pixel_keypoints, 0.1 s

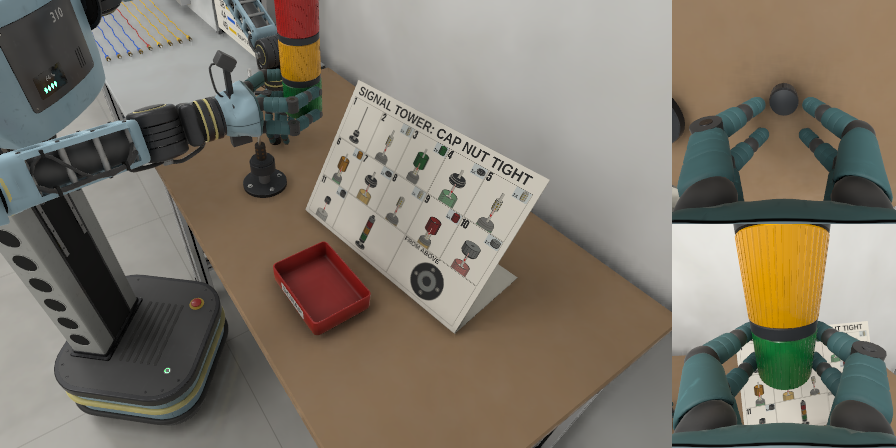R -51 -199 702, 87 -34 35, 49 61 -62, 48, tips 18 -32 130, 19 33 131, -19 33 131, -19 -32 131. L -143 -238 1198, 0 72 70, 16 -69 71, 36, tips 19 26 131, 19 -26 131, -19 -24 131, -19 25 131. Base. Camera 691, 0 -72 -70

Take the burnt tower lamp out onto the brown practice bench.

R391334499459294493473317506t500532489i500450472m500450474r500549474 L434279470445340466439354471t500497499i500504499m500504499r500497499 B500500500
